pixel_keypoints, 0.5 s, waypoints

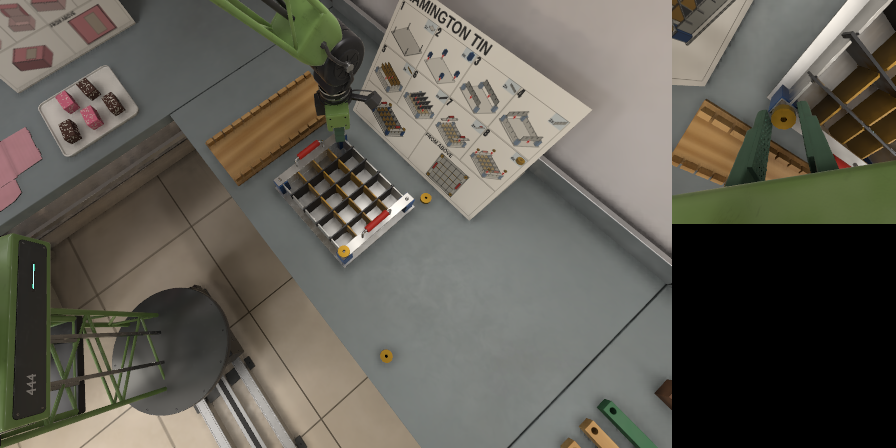R 9 -224 749, 7 31 95, 9 95 -32, 31. Base. Camera 1556, -7 -31 -95

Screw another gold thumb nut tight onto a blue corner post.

R499313500502354496503372503 B500500500
